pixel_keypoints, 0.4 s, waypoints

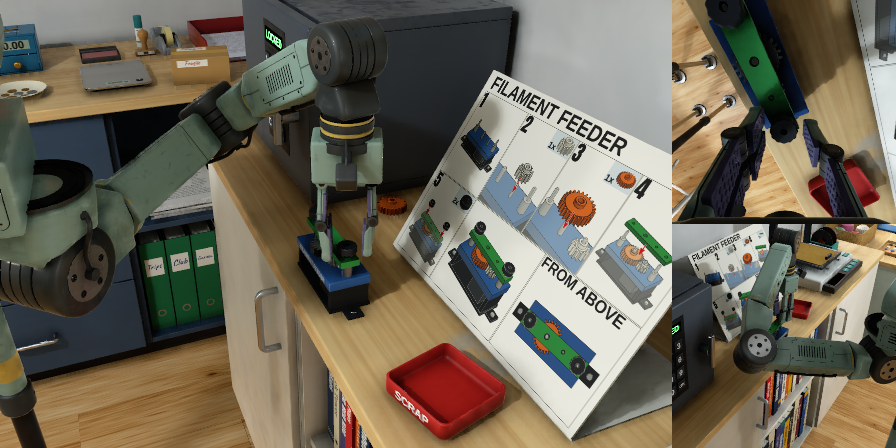R 14 22 847, 1 87 50, 100 1 -3, 38. Base. Camera 1405, 0 -87 -50

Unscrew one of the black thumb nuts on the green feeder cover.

R510397501503523500518523502
